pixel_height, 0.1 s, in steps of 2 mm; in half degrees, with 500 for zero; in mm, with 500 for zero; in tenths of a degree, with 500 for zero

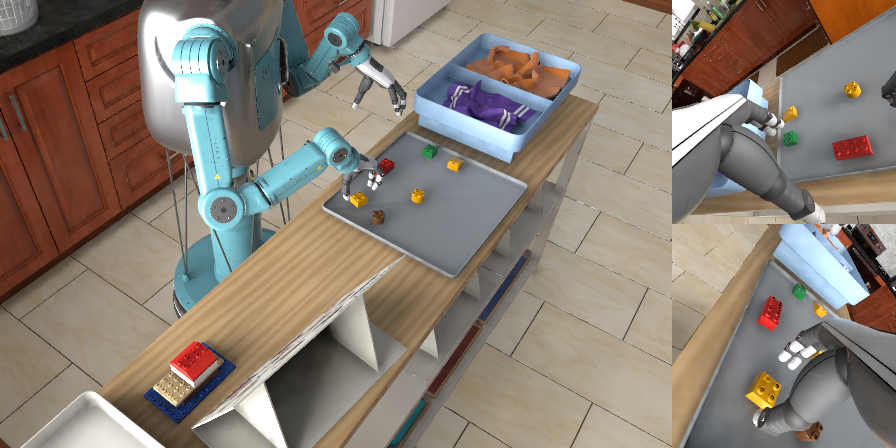R 90 1089 1217, 0 100 0, 80 0 61, 65, tips 15 7 124, 21 87 125, 5 88 125. L 135 966 1403, 0 100 0, -98 0 20, 96, tips 15 12 123, 21 -106 124, 4 -106 125. Base. Camera 1915, 2 71 71, 100 -3 0

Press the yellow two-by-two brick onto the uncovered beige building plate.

R358194406500500500489t500501500i500492500m500492500 B500500500
